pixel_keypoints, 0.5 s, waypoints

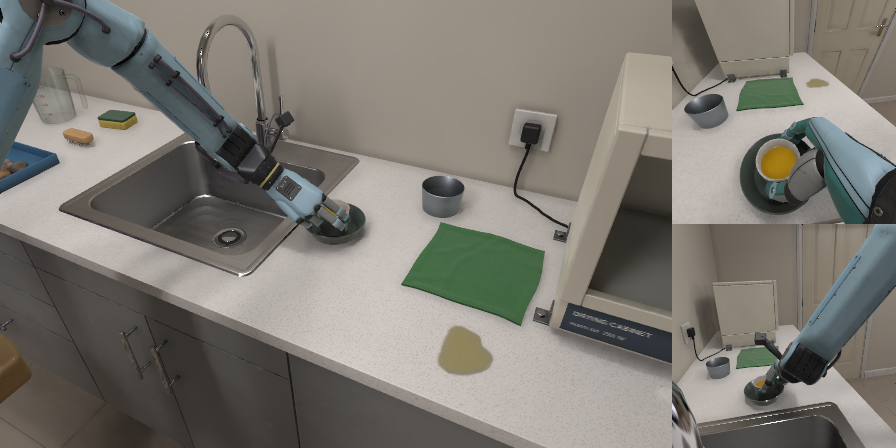R -11 -22 974, 51 41 76, 61 45 -65, 58, tips 15 10 124, 24 84 126, 6 82 125, -10 43 56, -22 42 51. Camera 600, -3 -81 -59

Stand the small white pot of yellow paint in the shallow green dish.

R460441500482469502506496498t500497500i500503500m499501500r500499500l500500500
